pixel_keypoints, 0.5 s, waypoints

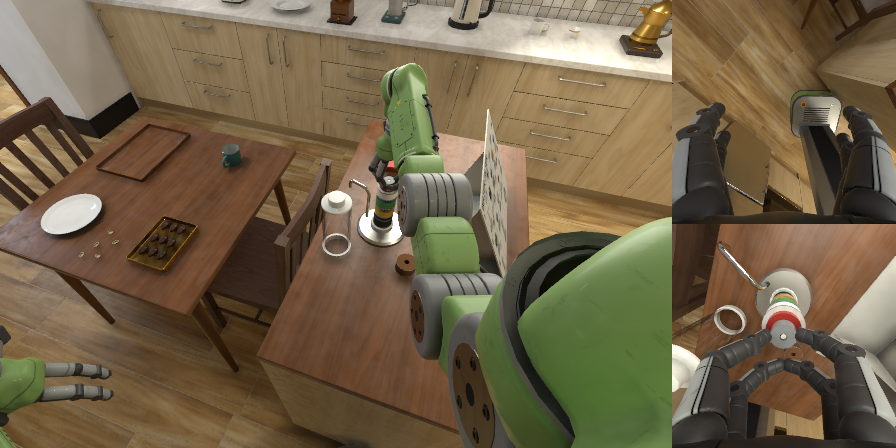R 143 -105 860, 1 70 72, 98 -14 12, 24, tips 18 -20 146, 18 20 146, -18 5 140, -18 -6 141. L -452 293 530, 0 64 77, 88 -36 30, 126, tips 18 74 147, 18 -74 147, -18 -74 147, -18 74 147. Base. Head -28 50. Camera 796, 0 -64 -77

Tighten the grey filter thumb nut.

R556377500544434509554441492t500522491i500472487m500487494r500513494 L160742500268737500165809500 B500500500 E501500
